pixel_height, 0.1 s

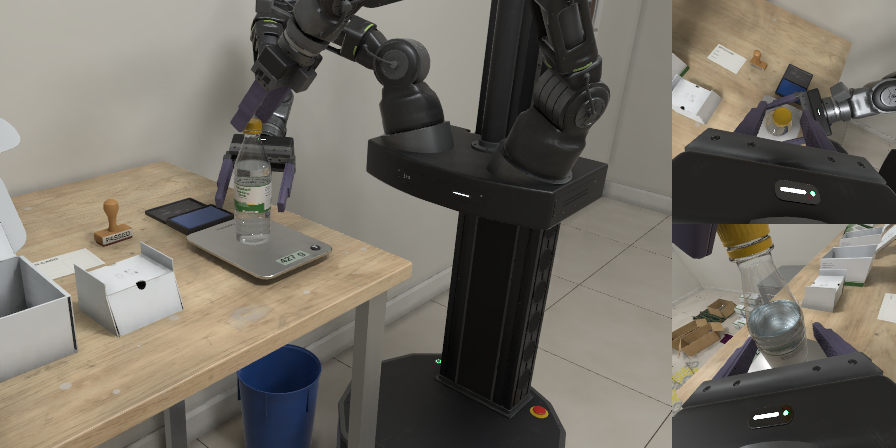R -129 437 1095, -8 43 -90, -100 0 9, 96. L -127 296 1112, -50 82 28, 49 0 87, 58. Camera 535, 2 40 92, 100 -4 0

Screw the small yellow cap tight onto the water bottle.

R250199098 L251116240500500500500
